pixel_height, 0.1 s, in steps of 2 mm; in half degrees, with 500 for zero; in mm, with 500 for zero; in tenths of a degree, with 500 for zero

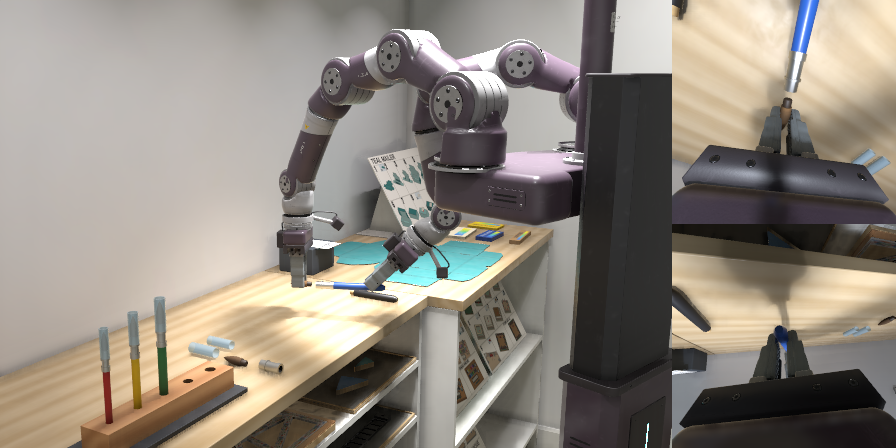R 81 450 1563, -69 71 12, -16 0 -99, 14. L -82 455 1590, 1 100 0, -16 0 -99, 14. Base. Camera 1396, 0 20 98, 100 0 0

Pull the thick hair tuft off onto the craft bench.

R371281473500500500486 L297280471500500500496 B500500500
